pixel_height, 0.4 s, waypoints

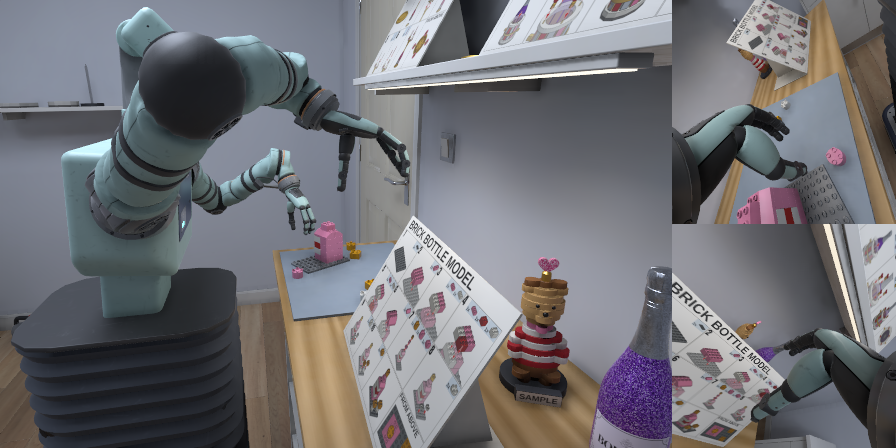R 54 120 642, 21 95 -23, 97 -23 -7, 81, tips 13 -10 103, 18 89 104, 3 89 105. L -108 353 1134, 1 100 0, -71 0 70, 46, tips 13 -11 105, 18 -69 106, 3 -69 106. Base. Camera 504, 0 29 96, 100 2 0

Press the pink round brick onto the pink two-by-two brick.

R371177383500500500500t500500500 L297258064499492500501t500500500i500500501m500500500
